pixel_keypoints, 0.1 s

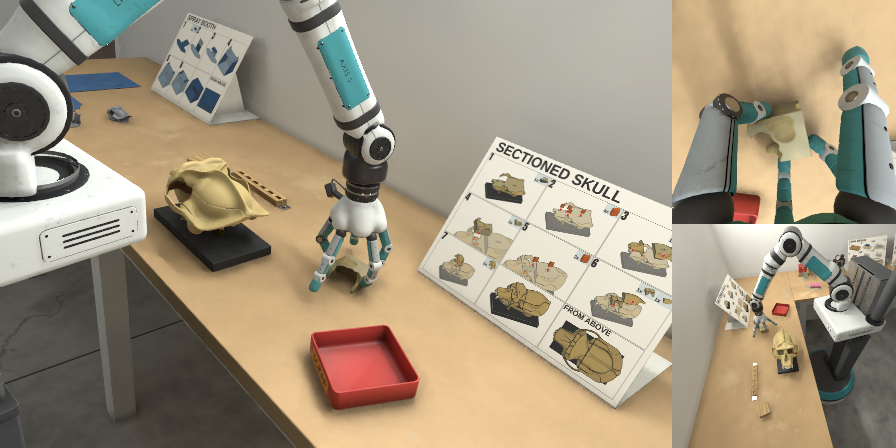R 29 81 1053, -10 88 46, 92 26 -29, 66, tips 0 -38 146, 96 -31 142, 22 32 146, -27 37 147, -100 -32 140. Base. Camera 1461, 11 -88 -46

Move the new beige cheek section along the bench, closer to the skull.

R522478500498555498532570502t499508498i500500500m494497499r511489496l500500500 B500500500
